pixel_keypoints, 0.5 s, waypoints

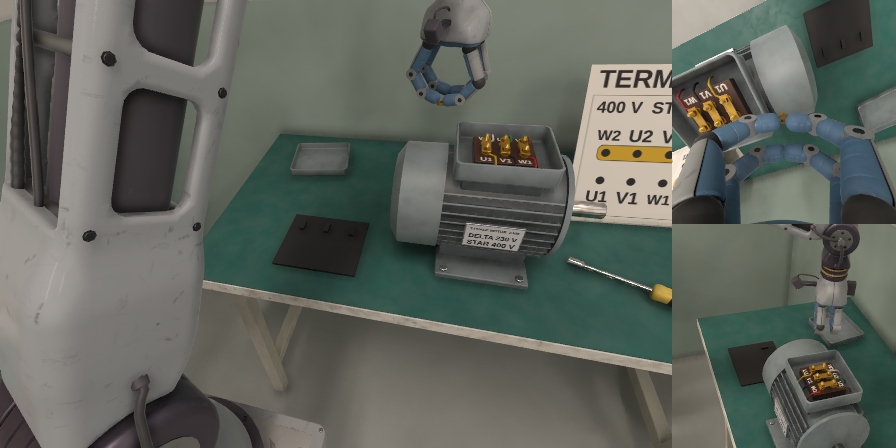R 179 -202 579, 7 73 68, -82 -34 46, 5, tips 19 -11 130, 18 10 130, -18 6 130, -18 -6 130. Base. Camera 535, -7 -73 -68

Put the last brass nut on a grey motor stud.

R653201479642327484630323480t500502498i500495497m500497498r500503498 B500500500
